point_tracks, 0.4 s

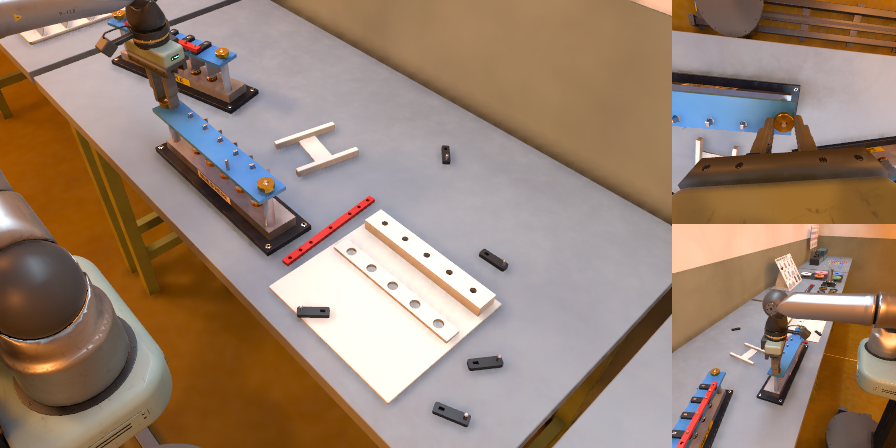R -327 -243 1140, 0 69 72, -79 -44 43, 28. Camera 782, -1 -70 -72
0: (151.3, 39.6, 1.053)
1: (173.9, 101.1, 1.129)
2: (157.2, 92.3, 1.150)

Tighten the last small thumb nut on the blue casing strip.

0: (151.3, 39.6, 1.053)
1: (176.6, 102.4, 1.126)
2: (154.7, 90.9, 1.153)
